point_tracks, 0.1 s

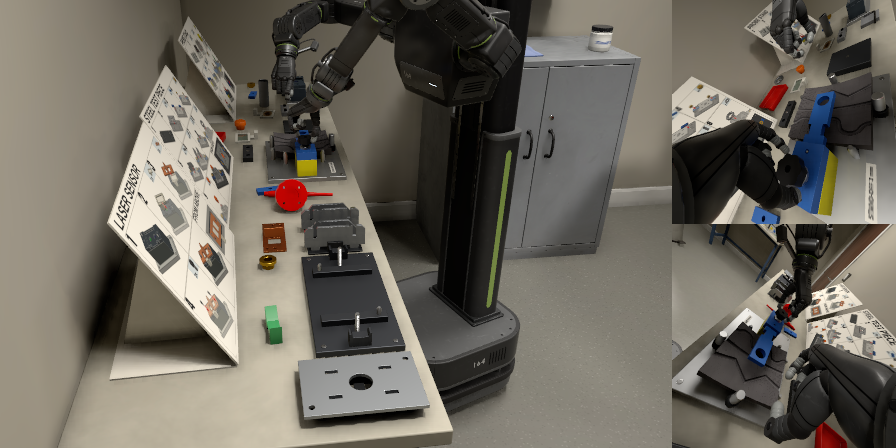R -131 -352 1760, 0 88 47, -8 47 -88, 20, tips 13 17 90, 14 62 92, 5 37 62, -8 34 56, -18 33 50. L -77 -222 1574, 1 88 48, 84 25 -48, 27, tips 8 -12 104, 18 -67 105, 5 -38 59, -8 -33 54, -18 -33 48. Base. Camera 644, 0 -88 -47
0: (287.1, 55.6, 1.704)
1: (289.7, 96.4, 1.778)
2: (287.6, 100.5, 1.743)
3: (0.013, 0.017, 0.090)
4: (0.014, 0.062, 0.092)
5: (0.005, 0.037, 0.062)
6: (-0.008, 0.034, 0.056)
7: (-0.018, 0.033, 0.050)
10: (302.9, 88.7, 1.517)
11: (312.1, 137.1, 1.563)
12: (296.8, 133.6, 1.586)
13: (0.008, -0.012, 0.104)
14: (0.018, -0.067, 0.105)
15: (0.005, -0.038, 0.059)
16: (-0.008, -0.033, 0.054)
17: (-0.018, -0.033, 0.048)
base: (0.000, 0.000, 0.000)

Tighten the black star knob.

7: (-0.017, 0.033, 0.050)
10: (303.0, 88.7, 1.517)
11: (312.3, 137.1, 1.563)
12: (296.7, 133.6, 1.586)
13: (0.014, -0.011, 0.104)
14: (0.012, -0.067, 0.105)
16: (-0.008, -0.033, 0.053)
